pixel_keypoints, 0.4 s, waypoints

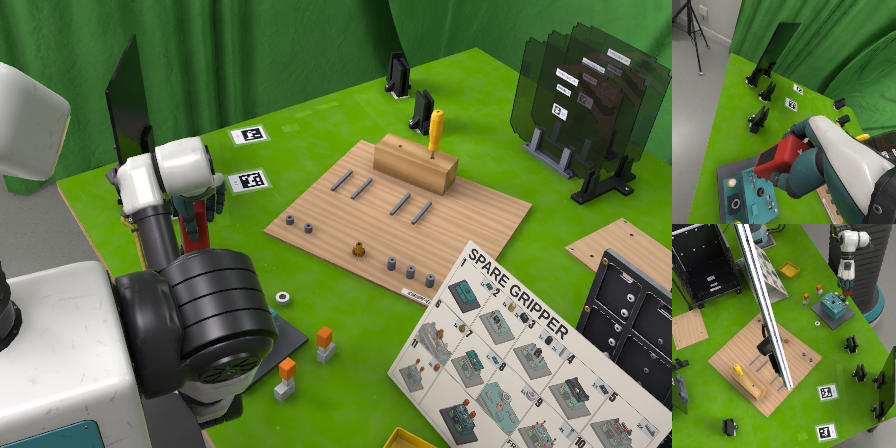R -239 0 1227, -2 76 65, -9 -65 76, 36, tips 14 22 124, 21 72 126, 4 74 126, -12 62 121, -28 67 109. Base. Camera 1088, 3 -75 -66

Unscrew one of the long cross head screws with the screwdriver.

R350414500358512505359489495t505539485i499476492m500485495r500500500l500500500 B500500500
